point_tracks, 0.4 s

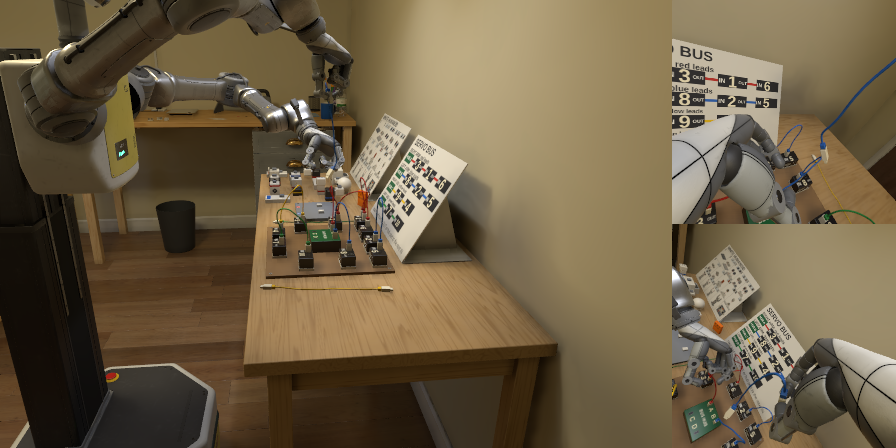R -14 -290 1096, -1 94 34, 78 -20 59, 0, tips 18 40 122, 19 63 124, 7 48 68, -11 46 60. L -40 -146 1277, -15 84 -53, -99 -15 4, 16, tips 16 -28 122, 17 -74 124, 7 -47 80, -11 -43 71. Base. Camera 1285, 1 -94 -35
0: (329.5, 42.6, 1.055)
1: (325.7, 98.2, 1.090)
2: (332.5, 97.8, 1.102)
3: (0.018, 0.040, 0.122)
4: (0.019, 0.063, 0.124)
5: (0.007, 0.048, 0.068)
6: (-0.011, 0.046, 0.060)
10: (327.3, 136.1, 1.341)
11: (313.6, 167.9, 1.278)
12: (326.8, 169.8, 1.277)
13: (0.016, -0.028, 0.122)
14: (0.017, -0.074, 0.124)
15: (0.007, -0.047, 0.080)
16: (-0.011, -0.043, 0.071)
base: (0.000, 0.000, 0.000)

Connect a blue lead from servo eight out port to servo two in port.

0: (333.6, 44.5, 1.062)
1: (330.7, 99.7, 1.095)
2: (335.4, 99.1, 1.111)
3: (0.022, 0.066, 0.109)
4: (0.024, 0.038, 0.108)
10: (328.4, 139.5, 1.335)
11: (314.0, 170.4, 1.268)
12: (327.5, 172.4, 1.266)
15: (0.007, -0.047, 0.079)
